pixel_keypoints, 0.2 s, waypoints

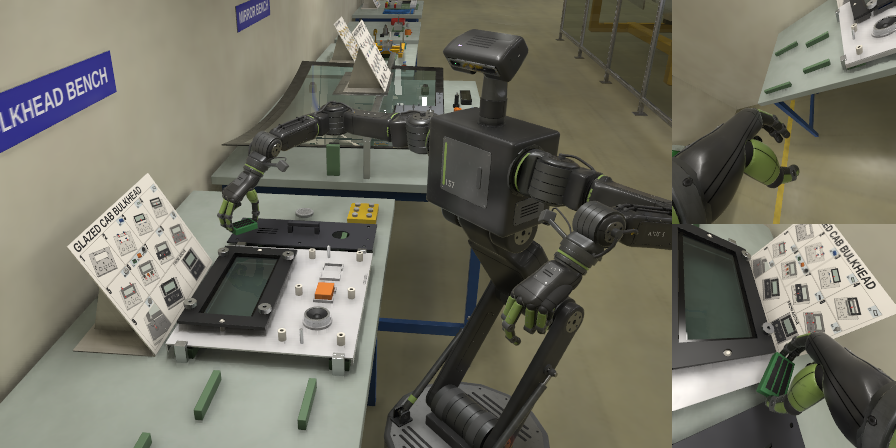R -258 -5 1715, 1 90 44, -77 28 -57, 64, tips 15 7 124, 24 86 125, 7 86 125, -10 43 56, -22 42 51. L 338 189 1098, 1 90 43, 92 -18 35, 44, tips 15 -17 124, 23 -76 126, 6 -76 125, -10 -40 66, -22 -39 59. Base. Camera 846, -1 -90 -43

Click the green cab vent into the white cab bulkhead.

R418441484431496484412509485t501524497i499487499m500487498r500499500l501500501 L698569500705651500673665499t500500500m500500500r500500499l500500500 B500500500
